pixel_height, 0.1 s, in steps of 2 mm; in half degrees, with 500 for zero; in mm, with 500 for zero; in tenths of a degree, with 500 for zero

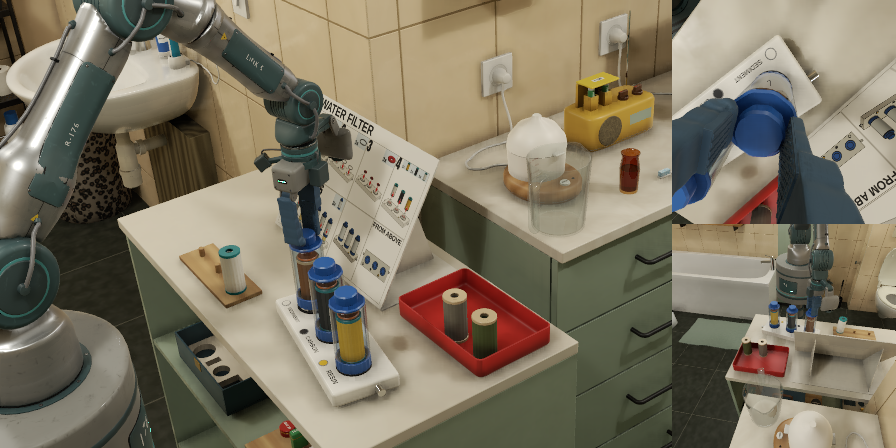R -135 873 1502, -1 100 0, 52 0 85, 37. Base. Camera 1838, -5 50 86, 100 10 0

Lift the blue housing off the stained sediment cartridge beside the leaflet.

R304227483500449500463 B500500500
